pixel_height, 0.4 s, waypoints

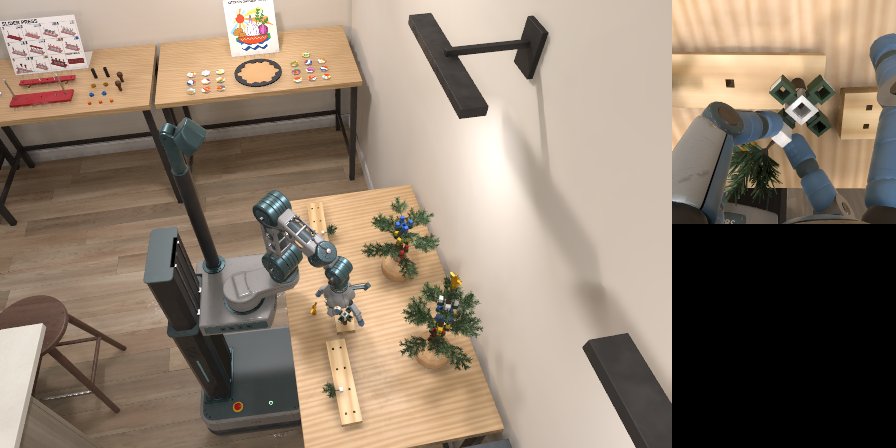R -1 1547 874, 0 100 4, -60 3 -80, 8, tips 0 -15 157, 97 0 156, 0 12 157, -98 0 155. Base. Camera 1665, -1 77 63, 100 1 0

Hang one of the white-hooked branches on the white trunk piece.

R338308115500500500502t500498500i500500500m500502500r500500500 B500500500
